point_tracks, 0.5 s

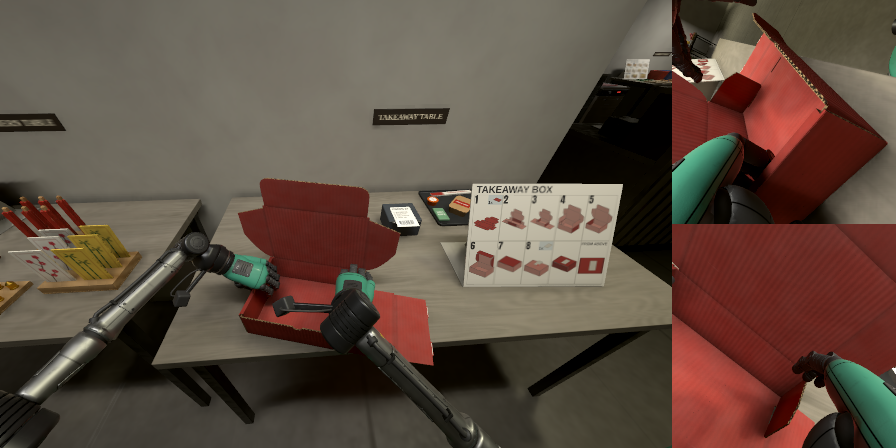R 21 184 528, 1 68 73, 13 -73 67, 96, tips 15 -28 114, 21 121 114, 4 122 116, -12 122 112, -28 118 92. L -201 181 648, 5 55 83, -98 -12 14, 24, tips 15 -27 125, 21 -66 126, 4 -65 125, -12 -66 122, -28 -68 109. Base. Head -5 35. Camera 1368, 1 -78 -63
0: (345.1, 277.8, 0.440)
1: (341.2, 332.5, 0.489)
2: (346.9, 282.2, 0.567)
3: (0.015, -0.028, 0.114)
4: (0.021, 0.121, 0.114)
5: (0.004, 0.122, 0.116)
6: (-0.012, 0.122, 0.112)
7: (-0.028, 0.118, 0.092)
10: (245.3, 273.0, 0.548)
11: (254.0, 288.2, 0.651)
12: (269.0, 290.6, 0.645)
13: (0.015, -0.027, 0.125)
14: (0.021, -0.066, 0.126)
15: (0.004, -0.065, 0.125)
16: (-0.012, -0.066, 0.122)
17: (-0.028, -0.068, 0.109)
base: (0.000, 0.000, 0.000)
head: (-0.086, 0.612)

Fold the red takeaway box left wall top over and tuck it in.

0: (345.1, 277.8, 0.441)
1: (341.2, 332.5, 0.489)
2: (346.9, 282.2, 0.567)
3: (0.015, -0.012, 0.123)
4: (0.021, 0.106, 0.124)
5: (0.004, 0.107, 0.125)
6: (-0.012, 0.108, 0.122)
7: (-0.028, 0.106, 0.101)
10: (245.3, 273.0, 0.548)
11: (254.1, 288.2, 0.651)
12: (268.8, 290.6, 0.645)
13: (0.015, -0.028, 0.125)
14: (0.021, -0.065, 0.126)
